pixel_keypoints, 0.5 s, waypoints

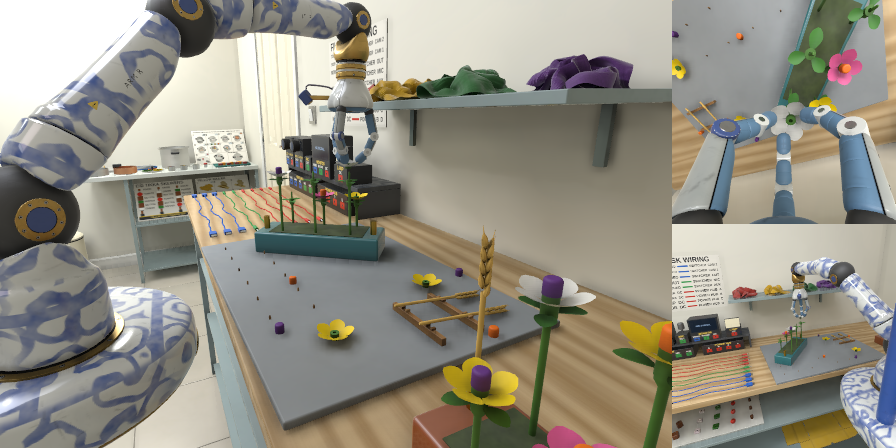R 27 -139 801, -2 98 21, 47 -18 86, 29, tips 0 -18 147, 25 15 146, -18 10 147. Base. Camera 323, -3 -96 -28

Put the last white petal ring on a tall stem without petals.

R514317503510408510516407495t500504498i495496499m505497498 B500500500
